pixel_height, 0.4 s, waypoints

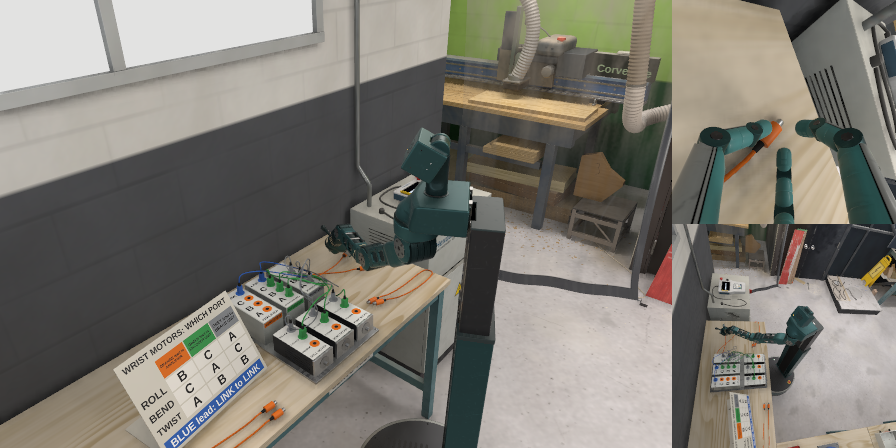R 14 1204 1975, 31 66 69, 94 -34 -10, 32, tips 0 -25 152, 21 12 153, -21 12 152. Base. Camera 1252, -1 48 88, 100 2 0

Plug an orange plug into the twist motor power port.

R344251028499498501497t500501501i499499500m501500500 B500500500
